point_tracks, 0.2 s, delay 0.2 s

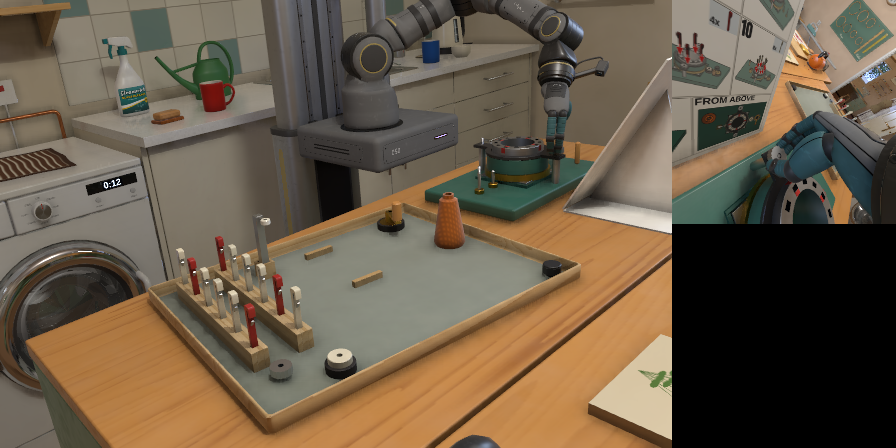R 407 -142 1115, 10 93 36, -42 37 -83, 17, tips 14 25 104, 15 55 105, 4 55 105. Base. Camera 1264, -9 -93 -36
0: (559.2, 79.1, 1.072)
1: (557.9, 142.7, 1.131)
2: (555.6, 148.0, 1.100)
3: (0.014, 0.025, 0.104)
4: (0.015, 0.055, 0.105)
5: (0.004, 0.055, 0.105)
base: (0.000, 0.000, 0.000)

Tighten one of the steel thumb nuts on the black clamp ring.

0: (558.9, 79.2, 1.072)
1: (558.7, 143.9, 1.123)
2: (554.2, 146.9, 1.108)
3: (0.016, 0.054, 0.091)
4: (0.017, 0.034, 0.096)
5: (0.004, 0.044, 0.101)
